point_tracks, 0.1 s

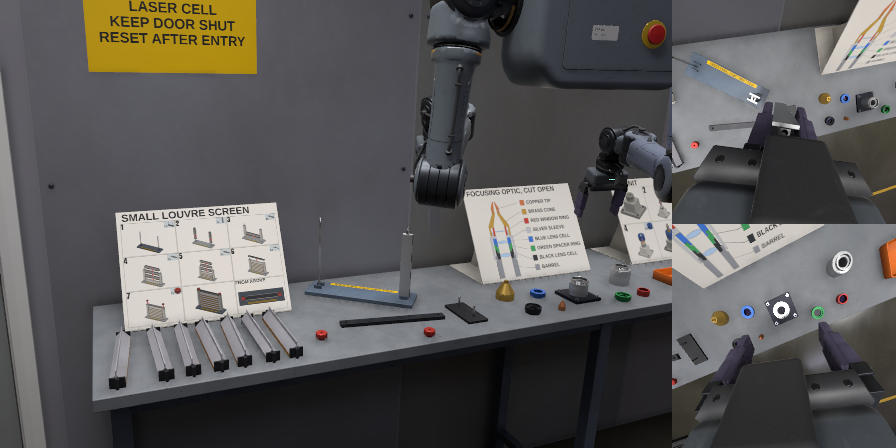R 716 -38 1637, -2 85 52, 99 -5 13, 94. L 257 -119 1567, 5 76 64, 100 -6 -1, 32. Base. Camera 643, 2 -97 -26
0: (607.0, 170.0, 1.575)
1: (576.2, 210.3, 1.630)
2: (615.0, 208.3, 1.644)
10: (435.2, 138.9, 1.490)
11: (442.5, 177.3, 1.567)
12: (422.7, 178.5, 1.567)
base: (0.000, 0.000, 0.000)

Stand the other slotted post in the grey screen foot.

0: (607.1, 170.0, 1.574)
1: (576.3, 210.4, 1.630)
2: (615.1, 208.3, 1.644)
10: (417.9, 129.3, 1.495)
11: (422.0, 168.3, 1.573)
12: (408.5, 168.7, 1.573)
